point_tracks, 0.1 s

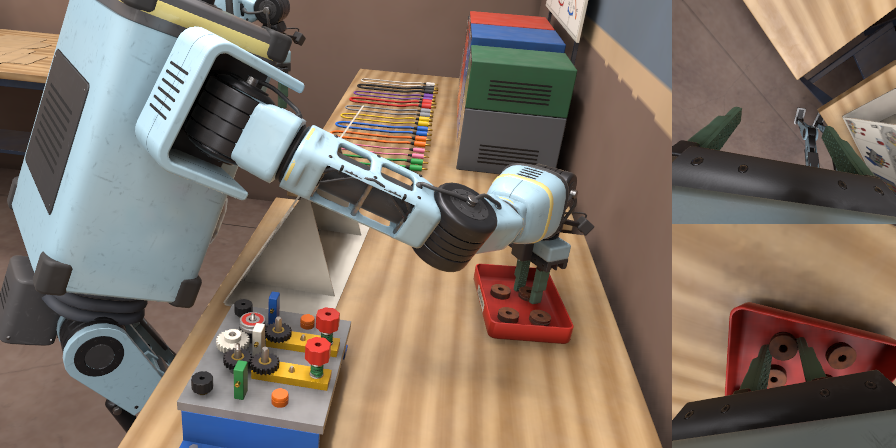R 357 124 1220, -6 90 44, 41 42 -81, 36. L -158 -311 1599, -5 89 45, 51 41 -76, 110. Base. Camera 654, 6 -89 -45
0: (539.4, 232.2, 1.168)
1: (517.4, 282.3, 1.243)
2: (536.7, 297.3, 1.197)
10: (270.8, 45.9, 1.545)
11: (282.2, 103.0, 1.550)
12: (259.2, 89.0, 1.648)
base: (0.000, 0.000, 0.000)

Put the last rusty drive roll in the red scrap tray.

0: (539.0, 233.3, 1.169)
1: (518.7, 284.6, 1.239)
2: (534.7, 297.1, 1.202)
10: (270.9, 46.0, 1.546)
11: (282.2, 103.1, 1.550)
12: (259.2, 89.1, 1.648)
